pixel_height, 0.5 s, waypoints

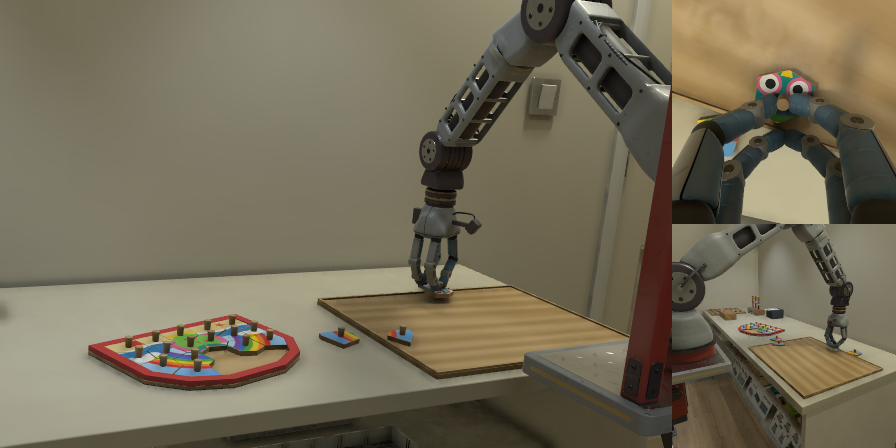R 224 436 1673, 0 100 0, -61 0 -80, 6, tips 18 -11 146, 18 11 146, -18 6 145, -18 -6 145. Camera 478, 2 20 98, 100 -9 0

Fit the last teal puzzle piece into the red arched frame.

R409271072500554501494t500510496i500485494m500488494r500512494
